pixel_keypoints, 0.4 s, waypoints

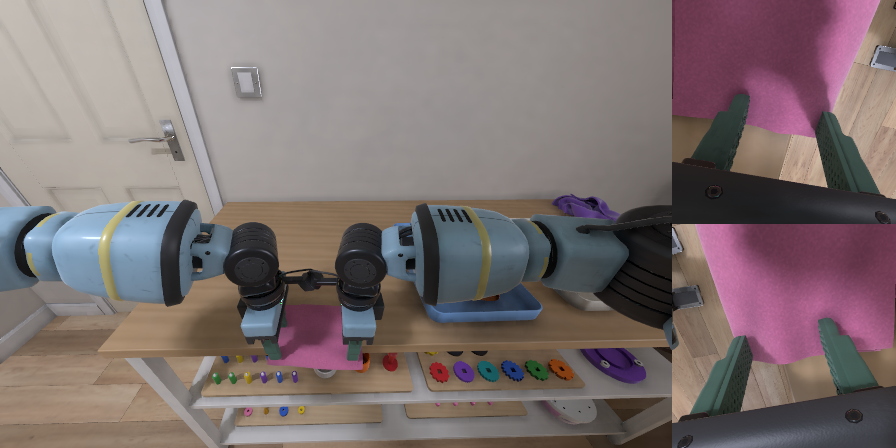R 30 219 431, -4 85 53, -2 -53 85, 52. L -111 218 431, 4 84 54, 2 54 -84, 52. Base. Head 0 32. Camera 1190, 0 -85 -53

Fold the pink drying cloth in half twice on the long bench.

R520607487516697495513647485 L428611479437702484444650476 B501500500
